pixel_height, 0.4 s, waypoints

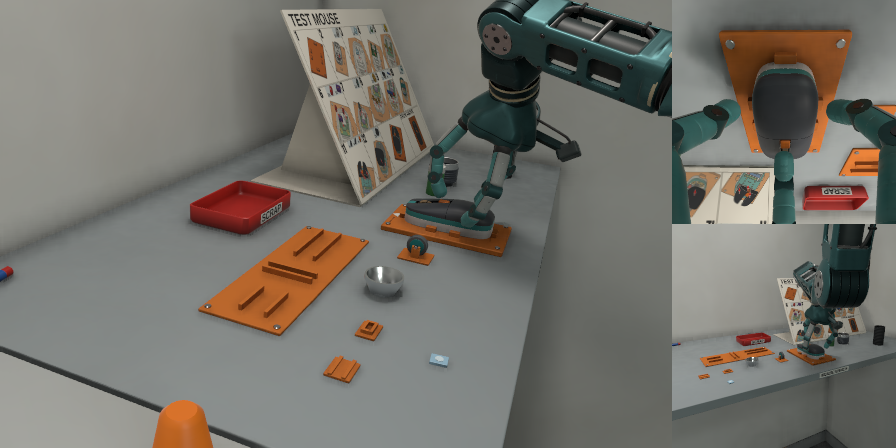R 190 255 759, -28 95 12, -77 -15 -62, 67, tips 0 -50 153, 43 25 153, -22 13 152. Base. Camera 307, 3 38 93, 100 -8 0

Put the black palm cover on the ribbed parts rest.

R458200046t500500500i500500500m500500500
